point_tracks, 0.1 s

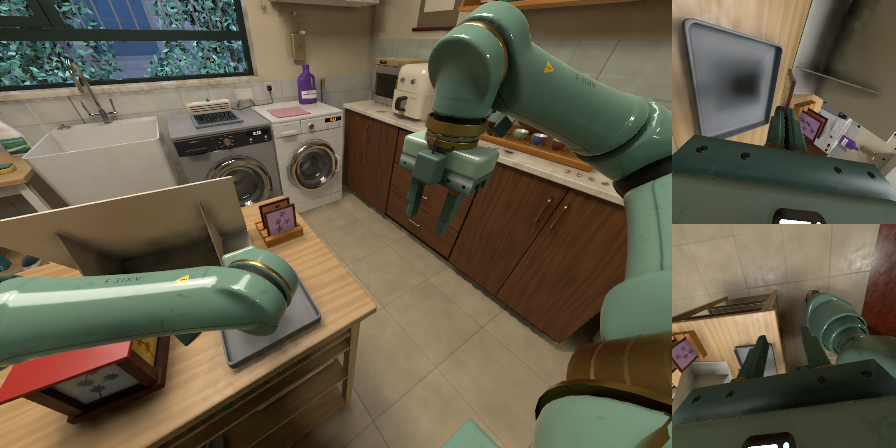R 147 -11 381, -1 79 62, 61 49 -62, 45. L -164 111 442, -37 18 91, -35 -93 4, 3. Base. Head -31 38. Camera 501, 0 -79 -62
0: (448.5, 141.6, 0.307)
1: (409.7, 206.8, 0.401)
2: (444.3, 226.0, 0.360)
10: (250.7, 285.9, 0.333)
11: (245.6, 276.3, 0.443)
12: (249.7, 287.8, 0.442)
base: (0.000, 0.000, 0.000)
head: (-0.539, 0.665)

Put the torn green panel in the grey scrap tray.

0: (448.4, 141.6, 0.307)
1: (409.7, 206.9, 0.401)
2: (444.2, 226.1, 0.360)
10: (254.8, 294.0, 0.343)
11: (248.9, 283.1, 0.453)
12: (252.5, 293.0, 0.452)
